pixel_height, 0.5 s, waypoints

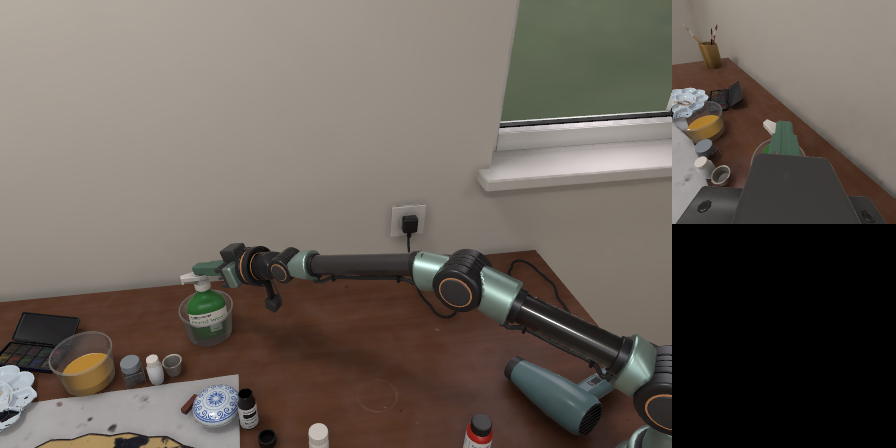R -266 602 802, -78 39 49, 53 0 85, 0. Camera 769, -1 53 85, 100 1 0

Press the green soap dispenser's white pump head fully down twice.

R202248220498500497546
